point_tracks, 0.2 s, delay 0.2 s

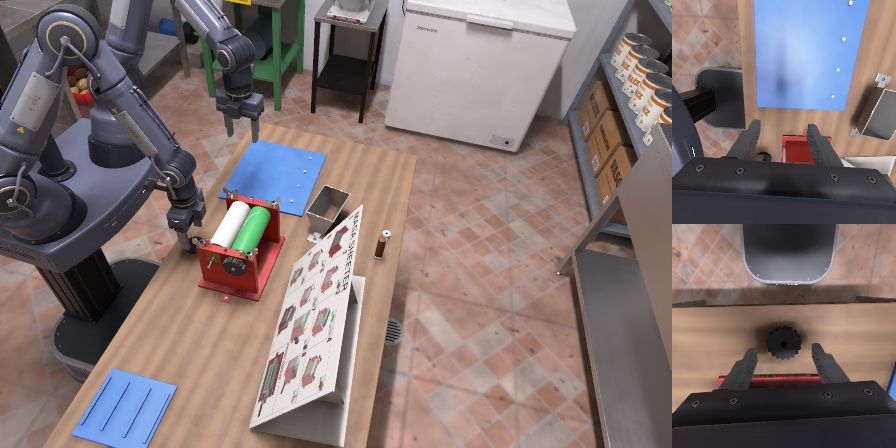R -376 25 1145, -9 67 73, 17 -72 68, 70. L -248 -239 1170, -8 67 73, 96 25 -12, 60. Base. Camera 933, 8 -67 -73
0: (183.4, 199.8, 1.057)
1: (183.9, 245.6, 1.114)
2: (197.4, 220.3, 1.175)
10: (238.3, 93.3, 1.082)
11: (255.8, 136.8, 1.165)
12: (227.9, 130.0, 1.175)
base: (0.000, 0.000, 0.000)

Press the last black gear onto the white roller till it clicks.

0: (186.0, 208.4, 1.080)
1: (186.5, 252.8, 1.138)
2: (199.6, 227.5, 1.199)
10: (238.2, 93.3, 1.082)
11: (255.8, 136.8, 1.165)
12: (227.8, 130.0, 1.175)
